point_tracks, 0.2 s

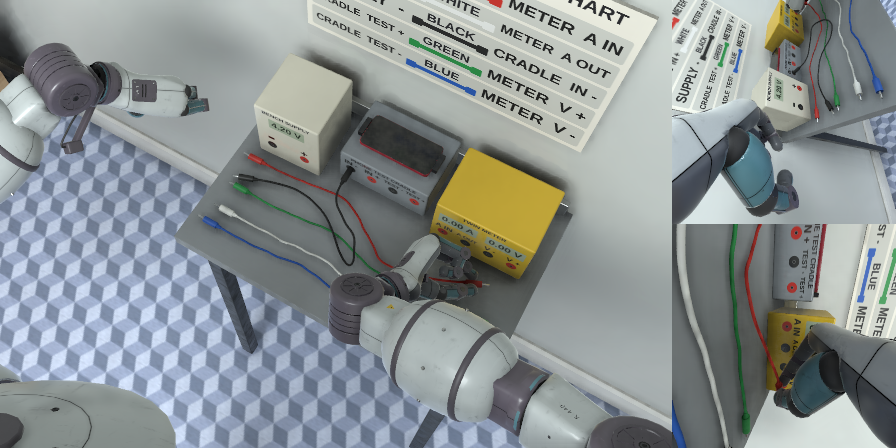R 225 96 1314, 84 32 43, 17 -92 36, 0, tips 21 45 153, 25 72 155, 9 54 85. L -288 -210 1359, -1 -9 100, -100 0 -1, 19, tips 24 -30 133, 26 -85 135, 9 -54 93. Base. Camera 1290, 0 -42 -91
0: (410.6, 258.5, 1.262)
1: (466.8, 285.4, 1.310)
2: (468.0, 274.3, 1.317)
3: (0.021, 0.045, 0.153)
4: (0.025, 0.072, 0.155)
5: (0.009, 0.054, 0.085)
10: (155.3, 98.3, 1.239)
11: (159.5, 103.1, 1.359)
12: (181.8, 103.1, 1.359)
13: (0.024, -0.030, 0.133)
14: (0.026, -0.085, 0.135)
15: (0.009, -0.054, 0.093)
base: (0.000, 0.000, 0.000)

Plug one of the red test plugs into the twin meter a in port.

0: (406.0, 262.8, 1.257)
1: (463.0, 283.6, 1.310)
2: (462.9, 272.3, 1.318)
3: (0.022, 0.048, 0.152)
4: (0.025, 0.069, 0.154)
10: (155.3, 98.5, 1.240)
11: (159.4, 103.4, 1.359)
12: (181.8, 103.3, 1.359)
